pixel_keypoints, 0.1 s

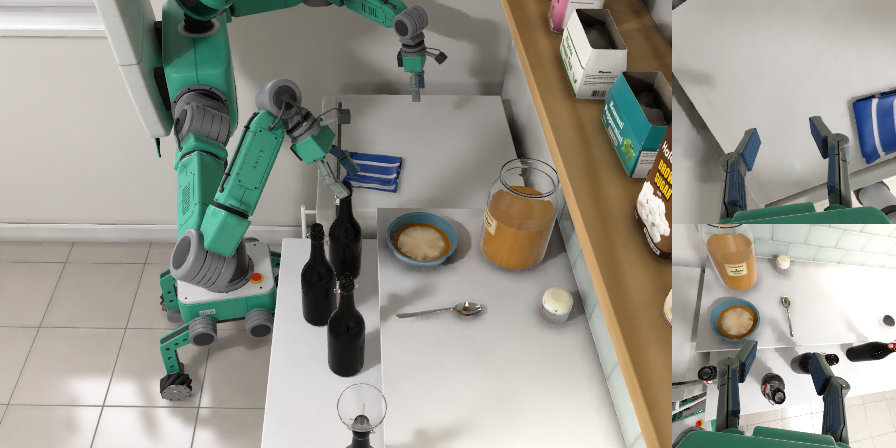R 24 -87 1371, 61 69 39, -28 65 -71, 64. L 240 -385 1985, 18 73 65, -26 68 -69, 61. Base. Camera 1324, 0 -71 -70

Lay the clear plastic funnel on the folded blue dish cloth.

R473396476519444472501487467 L577246500578314498583289501 B500500500
